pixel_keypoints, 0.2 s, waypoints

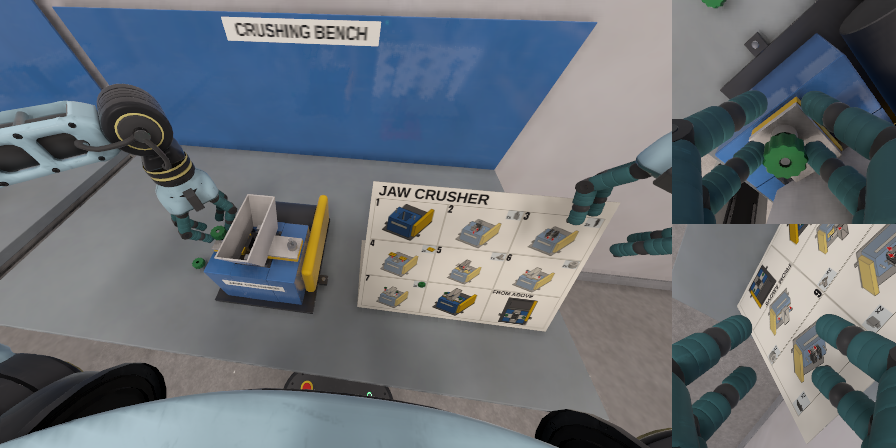R 355 3 291, 1 61 79, -42 -72 55, 36, tips 19 -26 131, 19 26 131, -19 26 131, -19 -26 131. L -249 4 456, 0 61 80, 75 -53 40, 19, tips 19 18 131, 19 -18 131, -19 -19 132, -19 21 132. Camera 548, 0 -61 -80

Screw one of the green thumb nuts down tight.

R882380500797529495746478504t500500501i500500500m500500500r500501500 L344435499388493502366510496t500500500i500500500m500508497r500489496
